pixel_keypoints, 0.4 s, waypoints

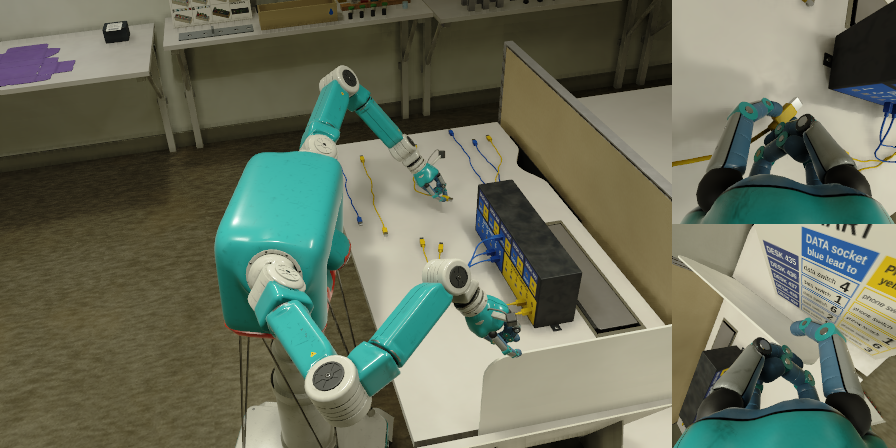R 349 234 1342, 69 64 35, -72 51 48, 0, tips 0 16 96, 19 0 123, 0 -16 72, -18 0 123. L 351 -90 2237, 66 71 25, 68 -42 -59, 0, tips 0 -17 96, 12 0 122, 0 16 69, -12 0 122. Base. Camera 2014, -7 -81 -58

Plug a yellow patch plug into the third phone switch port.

R639621500681674500673680500t500507489i500500500m500499506r500500500 L582422488608458491604464490t500493488i486500492m500500507r513500493 B500500500
